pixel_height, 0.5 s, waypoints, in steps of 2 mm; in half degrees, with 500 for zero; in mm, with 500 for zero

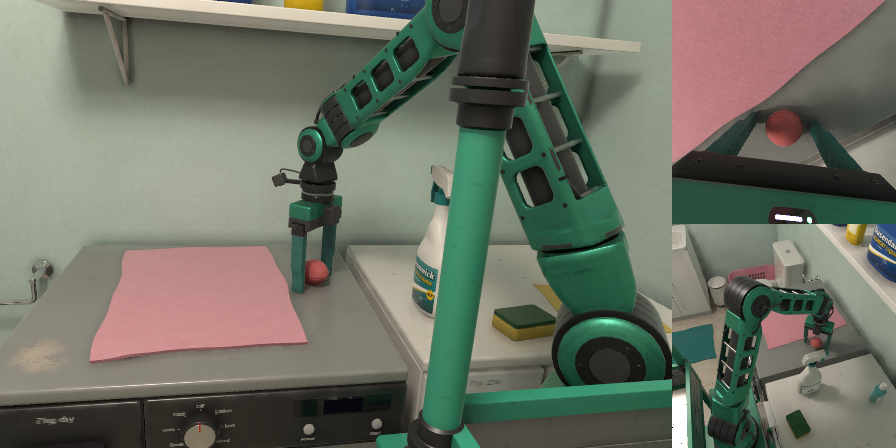R -21 399 955, 0 100 0, 48 0 88, 100. Camera 1266, 2 28 96, 100 -7 0

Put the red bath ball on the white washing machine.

R312276433500499500496
